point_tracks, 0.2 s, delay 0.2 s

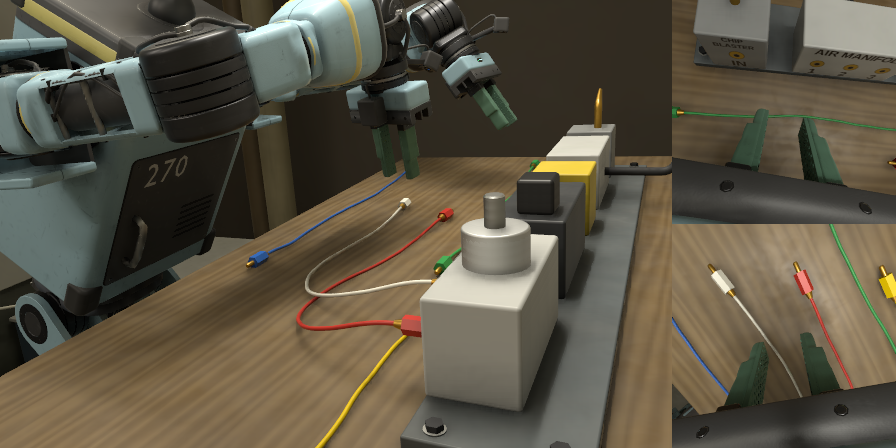R 92 -80 900, 21 90 38, 69 13 -71, 32. L 286 -178 1065, 54 83 -10, -57 28 -77, 31. Base. Camera 263, -9 -96 -27
0: (384.1, 85.2, 0.854)
1: (385.6, 166.1, 0.918)
2: (413.6, 168.7, 0.881)
10: (463.6, 61.7, 1.078)
11: (497.8, 120.9, 1.046)
12: (508.7, 116.5, 1.085)
base: (0.000, 0.000, 0.000)

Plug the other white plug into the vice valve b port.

0: (386.2, 93.5, 0.916)
1: (382.8, 169.4, 0.979)
2: (413.4, 170.1, 0.951)
10: (463.6, 61.7, 1.078)
11: (497.8, 120.8, 1.046)
12: (508.7, 116.4, 1.085)
